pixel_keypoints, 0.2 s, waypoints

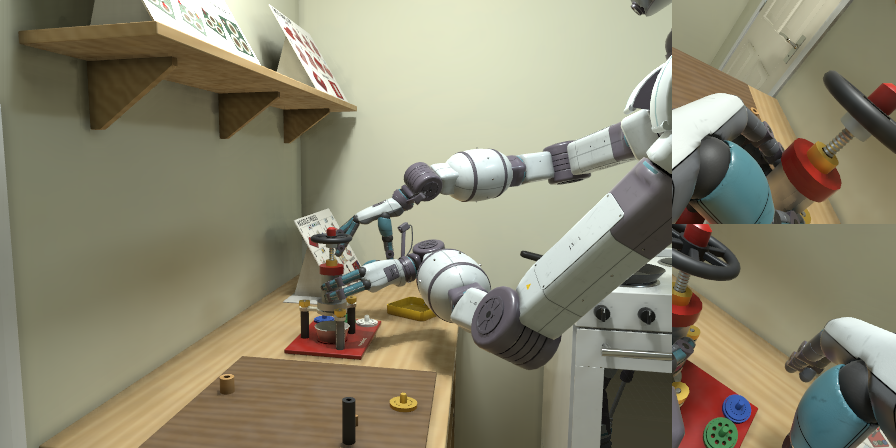R 79 85 1501, -17 98 14, -97 -18 13, 119, tips 21 -14 152, 30 130 154, 6 130 154. L -5 150 1346, -89 31 34, 32 -12 94, 42, tips 21 -28 153, 29 -90 154, 5 -90 154. Base. Camera 457, -1 -99 -12

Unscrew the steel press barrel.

R536480500553552500503538500t500500500i500500500m500500500 L543569500501586495495593506t506465489i500523494m501513496 B500500500
